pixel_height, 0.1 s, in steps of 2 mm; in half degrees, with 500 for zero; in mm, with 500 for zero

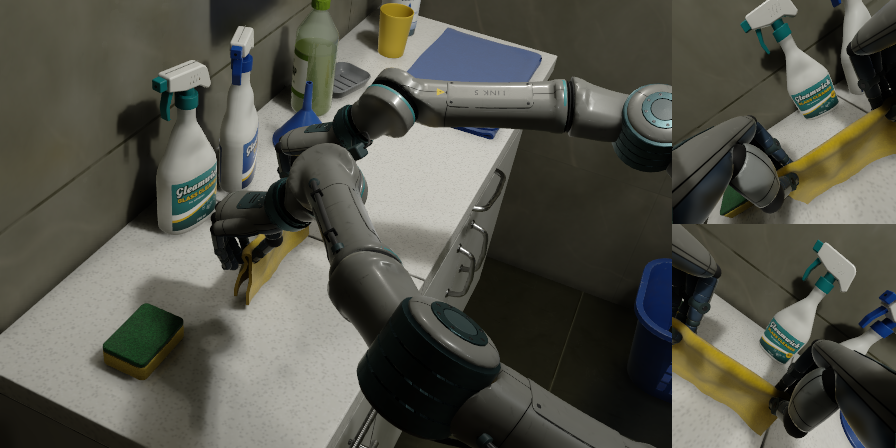R 9 727 981, -13 99 -6, -91 -9 40, 0, tips 17 31 120, 21 46 118, 4 44 121, -12 47 119, -28 50 106. L -49 726 844, -4 99 14, 92 9 -39, 0, tips 16 -31 120, 21 -47 118, 5 -45 122, -12 -48 120, -27 -50 106. Camera 1689, 7 62 78, 99 -10 0

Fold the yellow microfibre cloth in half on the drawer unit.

Rt504537479i498481489m501490494r500500500 Lt505462478i497520487m501511493r500500500l500500500
